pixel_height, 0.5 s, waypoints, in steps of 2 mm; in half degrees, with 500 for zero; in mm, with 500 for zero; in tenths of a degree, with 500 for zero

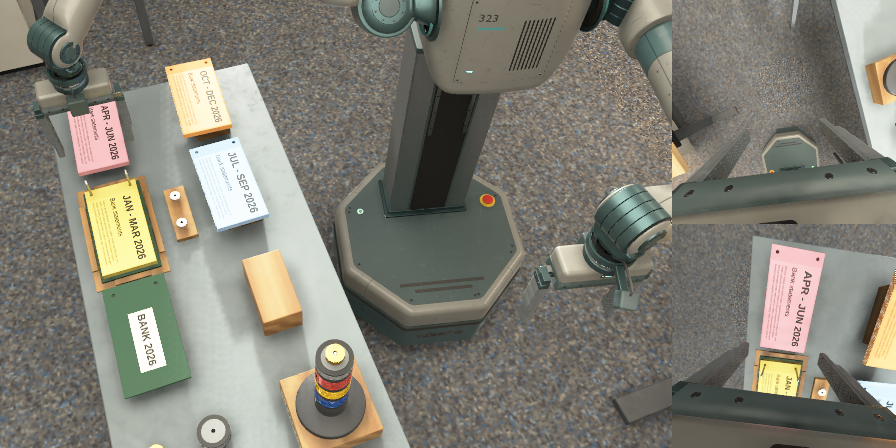R -451 1081 890, 0 100 -1, 94 0 34, 128. L 400 960 472, 0 100 0, -99 0 -12, 128. Base. Camera 1986, 3 84 54, 100 -4 0

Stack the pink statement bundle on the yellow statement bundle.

R089115442500501500500 L566307513500500500500 B500500500
